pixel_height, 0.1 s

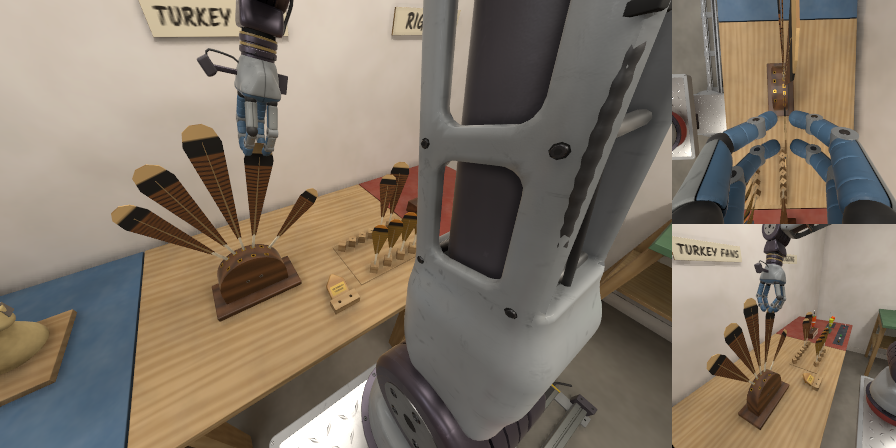R -165 178 452, -22 97 -12, -50 0 87, 12, tips 19 -14 146, 18 14 146, -18 15 146, -18 -12 146. Base. Camera 590, 0 65 76, 100 0 0

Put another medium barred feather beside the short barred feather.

R255139423500500500513t500494500i500507500m500506501r500491500
